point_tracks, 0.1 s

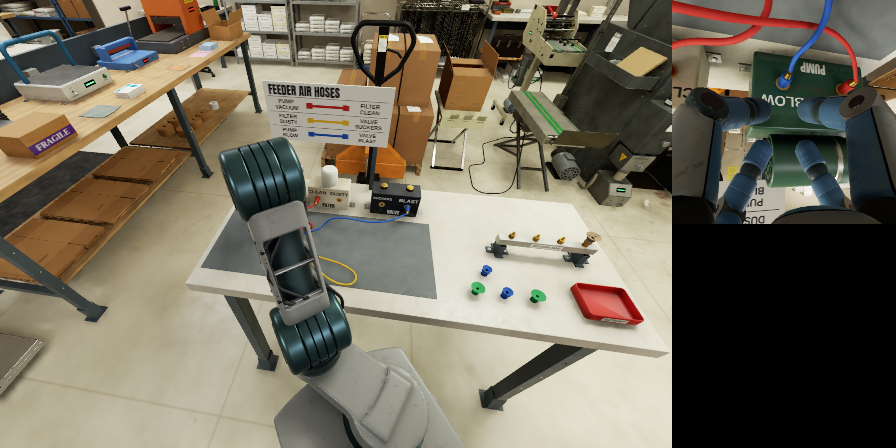R -208 -113 899, -8 -7 99, -75 -65 -11, 39, tips 0 -29 158, 30 0 158, 0 29 157, -29 0 157. Base. Head -27 46. Camera 707, 0 -69 -72
0: (265.8, 186.7, 0.780)
1: (279.0, 194.8, 0.902)
2: (265.0, 182.9, 0.896)
3: (0.000, -0.029, 0.158)
4: (0.030, 0.000, 0.158)
5: (0.000, 0.029, 0.157)
6: (-0.029, 0.000, 0.157)
base: (0.000, 0.000, 0.000)
head: (-0.468, 0.806)

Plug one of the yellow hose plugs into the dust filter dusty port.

0: (275.0, 186.4, 0.767)
1: (281.5, 197.2, 0.889)
2: (265.4, 187.6, 0.877)
4: (0.030, 0.000, 0.157)
